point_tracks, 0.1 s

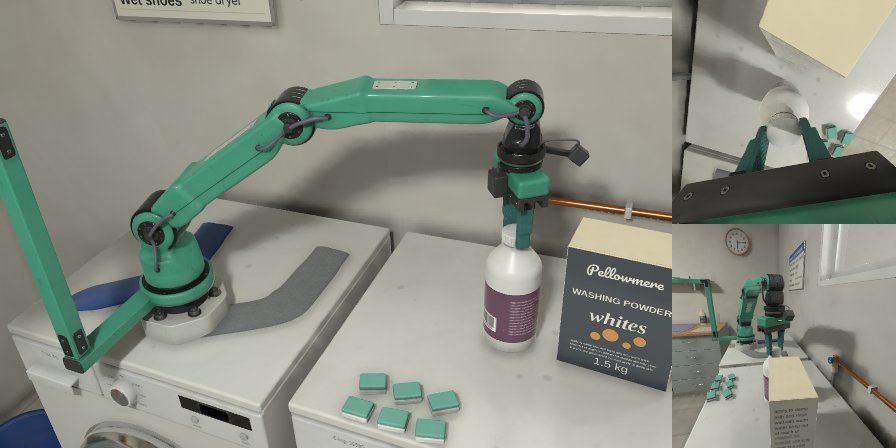R 287 13 1083, 9 85 52, 16 51 -85, 43. Camera 823, -9 -85 -52
0: (519.3, 163.8, 1.020)
1: (507.8, 221.2, 1.110)
2: (522.8, 241.6, 1.057)

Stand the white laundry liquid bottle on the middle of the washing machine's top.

0: (519.6, 165.0, 1.020)
1: (505.3, 218.3, 1.121)
2: (527.0, 247.4, 1.045)
